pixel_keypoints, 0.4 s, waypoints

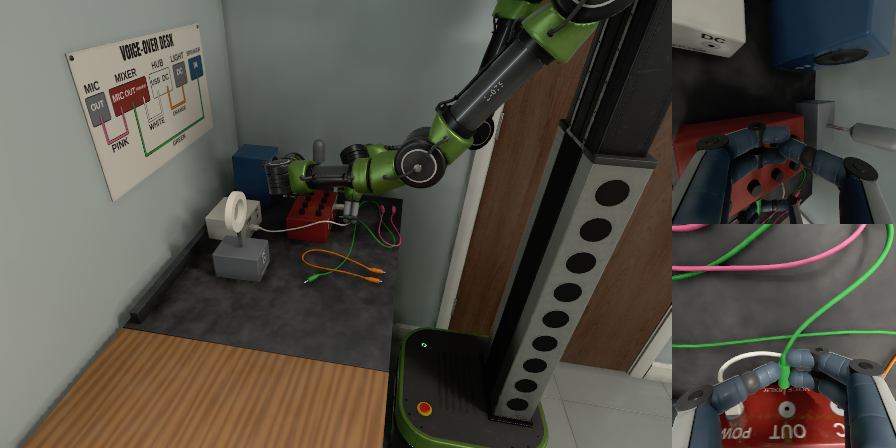R 44 -13 1232, -8 84 54, -12 53 -84, 5, tips 0 -12 128, 12 10 130, -12 11 131. L -125 -113 1194, -6 29 96, 26 -92 30, 0, tips 0 4 128, 12 -3 130, -12 -3 130. Base. Camera 688, 2 -84 -54

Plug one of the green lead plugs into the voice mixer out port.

R513439498510489495510492502t500505497i500497498m500495497 L456422504t500498499i500503499m500502499 B500500500
